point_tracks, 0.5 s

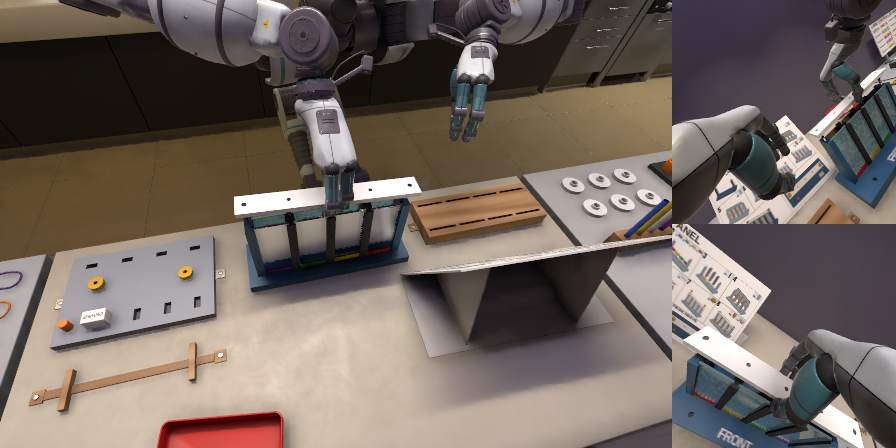R -7 -57 634, -6 65 76, 23 75 -62, 38, tips 23 29 153, 30 87 155, 6 87 155. L 251 -195 700, -9 91 41, 14 -39 91, 31, tips 21 -32 153, 30 -83 155, 6 -84 155. Camera 669, 2 -63 -78
0: (335.4, 138.4, 0.543)
1: (328.1, 181.9, 0.652)
2: (334.9, 203.3, 0.616)
3: (0.023, 0.029, 0.153)
4: (0.030, 0.087, 0.155)
5: (0.006, 0.087, 0.155)
10: (471.4, 64.8, 0.651)
11: (454.4, 127.0, 0.723)
12: (459.0, 130.5, 0.677)
13: (0.021, -0.032, 0.153)
14: (0.030, -0.083, 0.155)
15: (0.006, -0.084, 0.155)

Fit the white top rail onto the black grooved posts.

0: (334.3, 137.4, 0.544)
1: (328.0, 183.6, 0.649)
2: (333.1, 199.4, 0.622)
3: (0.025, 0.057, 0.145)
4: (0.030, 0.069, 0.149)
5: (0.006, 0.078, 0.152)
10: (471.3, 64.8, 0.651)
11: (454.3, 127.0, 0.723)
12: (458.9, 130.5, 0.677)
15: (0.006, -0.083, 0.155)
